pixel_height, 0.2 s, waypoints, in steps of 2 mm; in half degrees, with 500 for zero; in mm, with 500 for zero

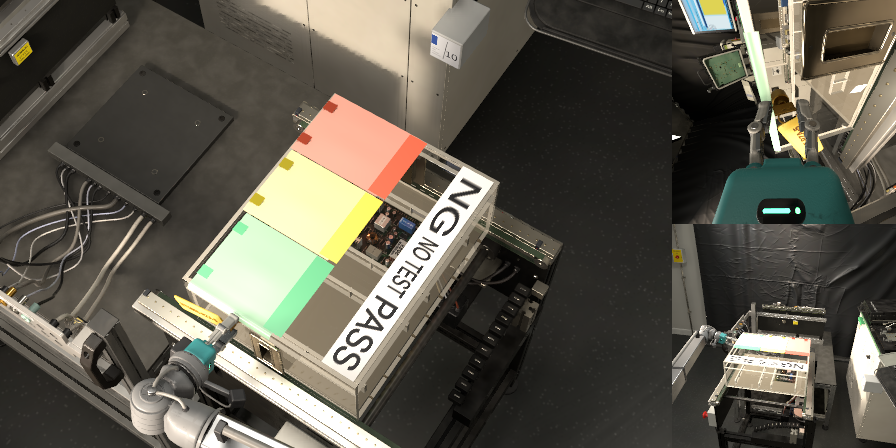R -227 1580 671, 54 29 79, -18 96 -22, 27. Camera 2530, -3 88 48, 100 3 0

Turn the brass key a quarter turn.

R230326475500501501473
